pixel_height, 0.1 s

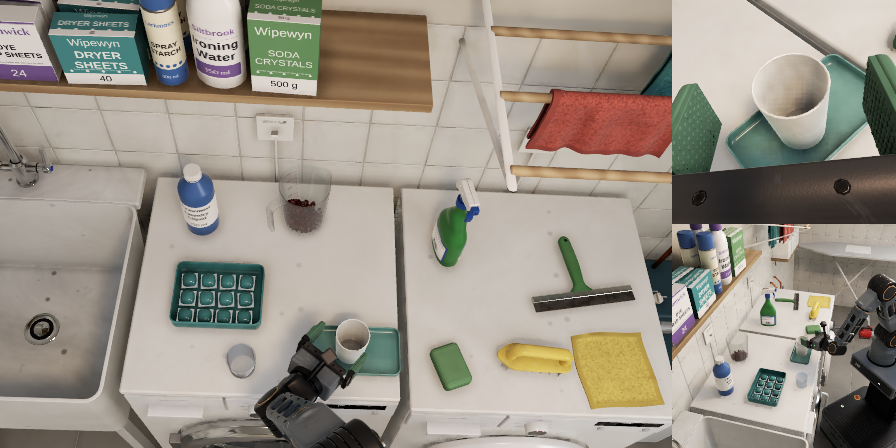R 81 1270 466, 59 26 76, 79 0 -61, 94. Camera 1424, 5 86 51, 100 -6 0

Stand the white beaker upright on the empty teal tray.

R337342189500500500500
